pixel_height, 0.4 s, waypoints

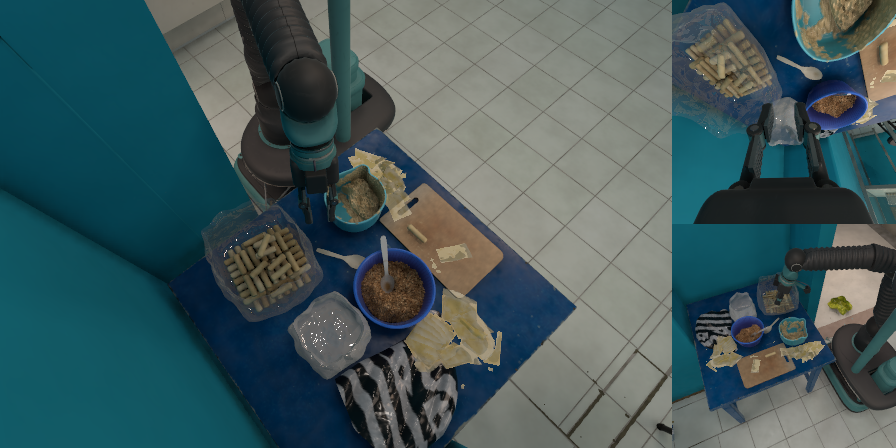R -51 591 285, 0 96 -29, 99 3 12, 27. Camera 764, -3 91 41, 100 4 0

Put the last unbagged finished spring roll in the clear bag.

R395212134497449495500
